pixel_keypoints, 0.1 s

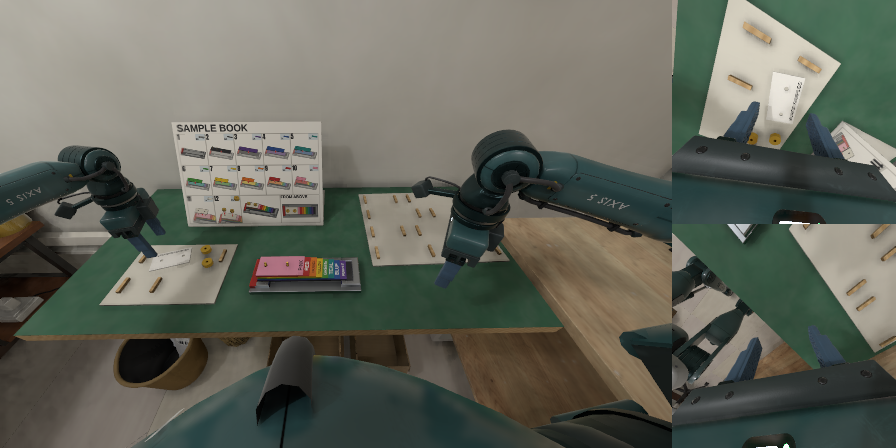R 204 76 416, 0 73 68, 47 -60 65, 66. L -446 43 551, 1 73 68, -28 -65 70, 66. Base. Camera 1368, 0 -73 -68

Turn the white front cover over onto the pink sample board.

L290475522325513518316550521 B500500500
